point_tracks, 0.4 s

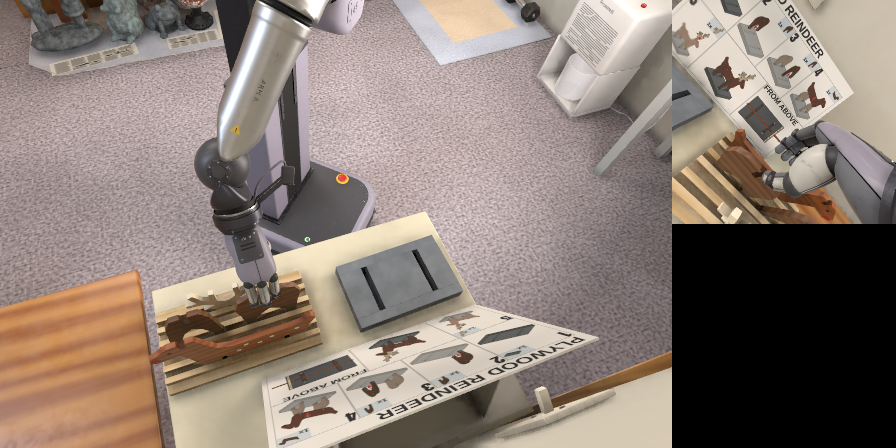R -106 89 671, -4 51 86, 34 81 -47, 26, tips 13 20 105, 18 59 105, 3 58 106, -10 59 102. Base. Camera 794, 4 -52 -85
0: (256.3, 244.5, 0.568)
1: (261.6, 268.5, 0.682)
2: (269.8, 294.8, 0.661)
3: (0.013, 0.020, 0.105)
4: (0.018, 0.059, 0.105)
5: (0.003, 0.058, 0.106)
6: (-0.010, 0.059, 0.102)
base: (0.000, 0.000, 0.000)

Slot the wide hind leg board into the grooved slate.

0: (253.8, 247.1, 0.571)
1: (258.9, 270.9, 0.685)
2: (267.0, 297.3, 0.663)
4: (0.018, 0.059, 0.106)
5: (0.003, 0.059, 0.106)
6: (-0.010, 0.060, 0.102)
